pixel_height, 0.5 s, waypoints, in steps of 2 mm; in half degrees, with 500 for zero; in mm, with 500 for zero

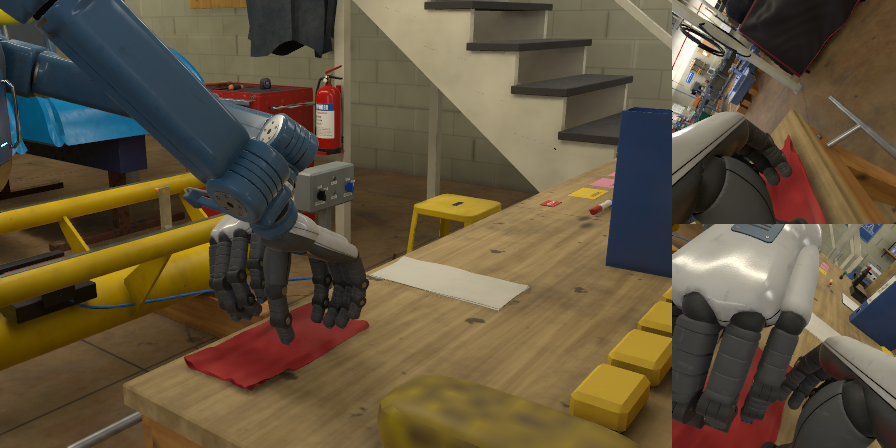R -49 430 965, 0 100 2, 62 -2 79, 56, tips 22 28 176, 30 105 178, 6 106 178, -18 106 173, -39 109 155. L -129 427 1033, 20 95 -25, 63 7 77, 56, tips 22 -28 176, 30 -105 178, 6 -105 178, -17 -106 172, -39 -109 155. Camera 1345, 0 28 96, 100 1 0

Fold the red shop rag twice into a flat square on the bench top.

R303326453500500500501t500500500m500501500r500500500l501500500 L259308454501500499500t500501500m500501501l500500500
